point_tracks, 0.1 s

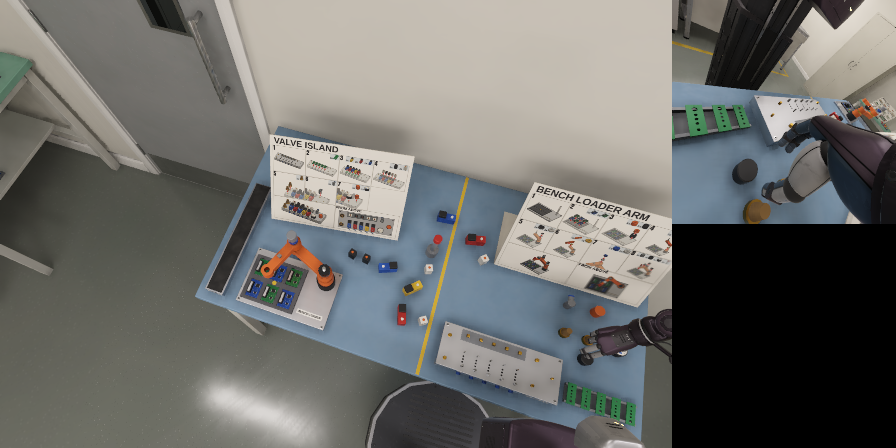R 690 333 1103, 3 41 91, -97 24 -7, 49, tips 12 9 105, 20 70 106, 5 70 105, -8 33 55, -18 33 50. Base. Camera 2076, -3 -41 -91
0: (623.5, 342.4, 0.993)
1: (608.4, 345.8, 1.105)
2: (584.4, 352.6, 1.100)
3: (0.012, 0.009, 0.105)
4: (0.020, 0.070, 0.106)
5: (0.005, 0.070, 0.105)
6: (-0.008, 0.033, 0.055)
7: (-0.018, 0.033, 0.050)
base: (0.000, 0.000, 0.000)

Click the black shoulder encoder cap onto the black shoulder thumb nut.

0: (623.2, 342.5, 0.993)
1: (608.1, 345.9, 1.105)
2: (584.0, 352.5, 1.100)
6: (-0.008, 0.034, 0.055)
7: (-0.017, 0.033, 0.049)
base: (0.000, -0.003, 0.000)
